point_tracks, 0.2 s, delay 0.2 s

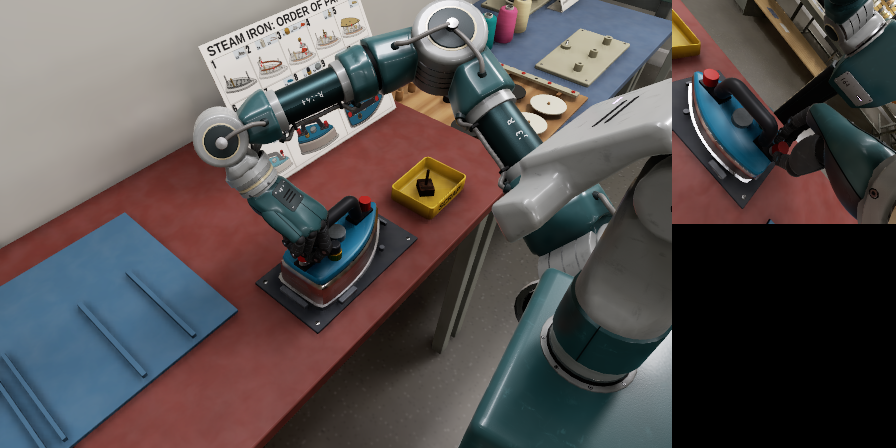R -49 38 781, 0 69 73, 93 28 -26, 10, tips 14 33 124, 23 57 125, 6 59 125, -11 43 55, -22 41 51. Base. Camera 707, 0 -69 -72
0: (299.6, 190.9, 0.694)
1: (294.6, 244.9, 0.785)
2: (312.0, 250.4, 0.777)
3: (0.014, 0.033, 0.124)
4: (0.023, 0.057, 0.125)
5: (0.006, 0.059, 0.125)
6: (-0.011, 0.043, 0.055)
7: (-0.022, 0.041, 0.051)
base: (0.000, 0.000, 0.000)

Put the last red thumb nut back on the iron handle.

0: (299.6, 192.7, 0.696)
1: (297.3, 247.3, 0.786)
2: (309.0, 251.0, 0.781)
3: (0.015, 0.041, 0.122)
4: (0.022, 0.052, 0.124)
5: (0.006, 0.055, 0.124)
6: (-0.011, 0.043, 0.056)
7: (-0.021, 0.040, 0.052)
